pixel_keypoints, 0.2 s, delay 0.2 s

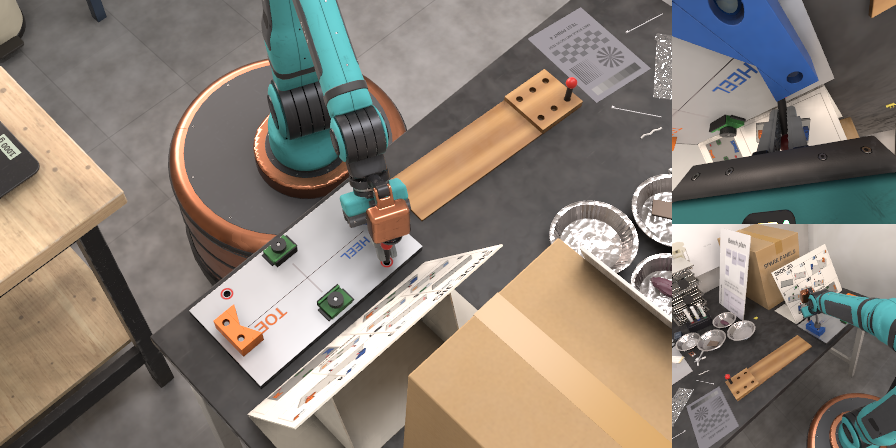R 89 49 1681, 23 89 39, 95 -30 13, 11. Camera 1528, -4 -51 -86

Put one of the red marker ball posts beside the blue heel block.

R535452504544545504555541503
